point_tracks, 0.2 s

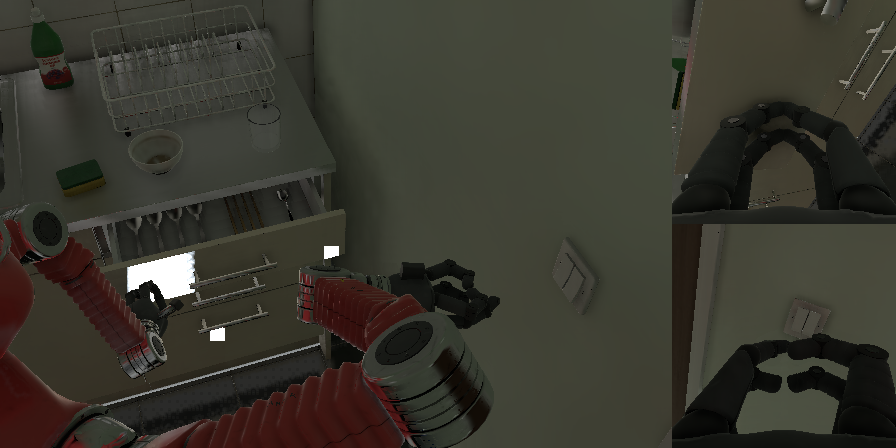R 216 108 1040, 99 5 15, -11 -45 89, 0, tips 0 0 147, 18 11 109, -18 11 108, -18 -11 108. L -419 158 1648, -17 -41 90, 47 76 44, 0, tips 18 4 145, 18 -5 145, -18 -5 146, -18 4 146. Camera 1329, 0 -68 -73
0: (405.6, 296.8, 1.022)
1: (490.6, 303.8, 1.031)
2: (486.4, 296.1, 1.049)
3: (0.000, 0.000, 0.147)
4: (0.018, 0.011, 0.109)
5: (-0.018, 0.011, 0.108)
6: (-0.018, -0.011, 0.108)
10: (144.5, 322.1, 1.541)
11: (150.1, 296.8, 1.652)
12: (144.9, 290.3, 1.644)
13: (0.018, 0.004, 0.145)
14: (0.018, -0.005, 0.145)
15: (-0.018, -0.005, 0.146)
16: (-0.018, 0.004, 0.146)

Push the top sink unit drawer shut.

0: (405.4, 296.5, 1.023)
1: (490.4, 303.4, 1.032)
2: (486.2, 295.7, 1.049)
3: (0.000, 0.000, 0.146)
4: (0.018, 0.011, 0.108)
10: (142.5, 312.5, 1.556)
11: (148.2, 288.0, 1.668)
12: (143.0, 281.6, 1.659)
13: (0.018, -0.025, 0.124)
14: (0.018, 0.037, 0.111)
15: (-0.018, 0.038, 0.111)
16: (-0.018, -0.038, 0.110)
